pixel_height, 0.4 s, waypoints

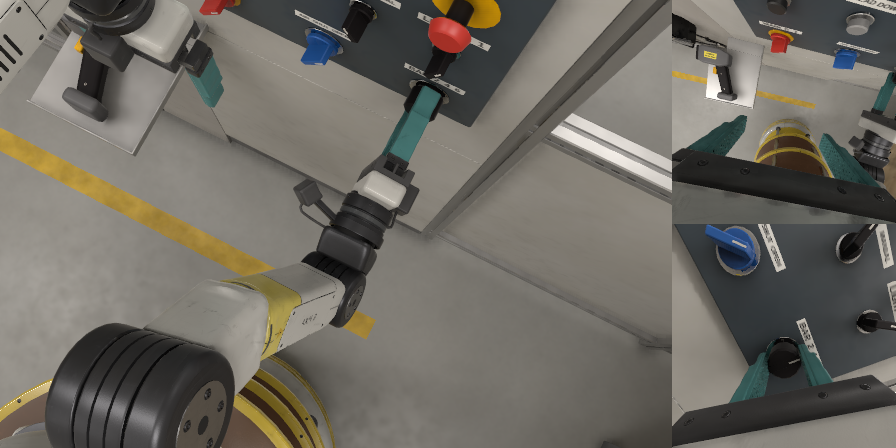R 110 806 279, 46 0 89, 15 -99 -7, 45. L -181 662 269, 0 100 0, 89 0 -45, 110. Camera 1004, 0 99 15, 100 0 0

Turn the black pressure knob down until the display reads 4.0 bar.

R422104201501501500533 L161067342500500500500
